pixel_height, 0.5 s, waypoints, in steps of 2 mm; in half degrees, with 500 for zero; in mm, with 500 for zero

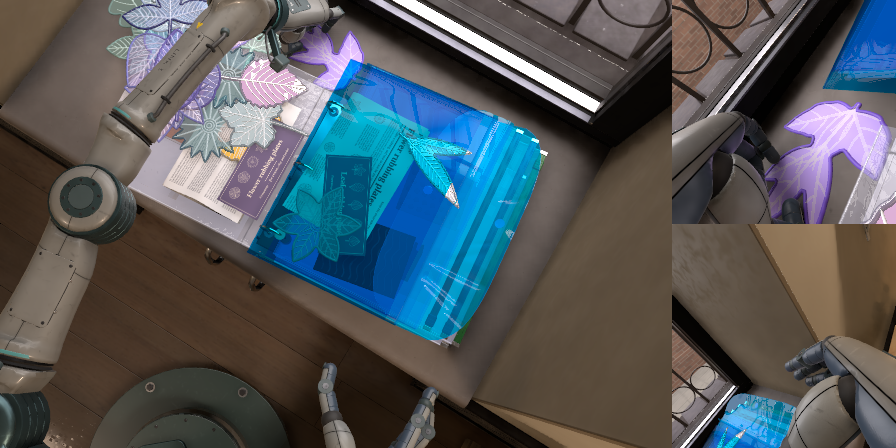R 48 736 -31, 17 38 91, 97 7 -21, 93, tips 15 -10 122, 21 103 119, 4 105 123, -13 105 119, -28 101 98. L -42 1024 529, 0 100 1, -83 1 -56, 19, tips 16 -21 105, 17 -75 105, 7 -35 82, -8 -31 74, -17 -31 66. Camera 1821, 0 98 20, 100 0 0

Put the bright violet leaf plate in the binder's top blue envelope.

R380385543 L311040397500500500484t501495499i501505499m500502493r500502494l501500494
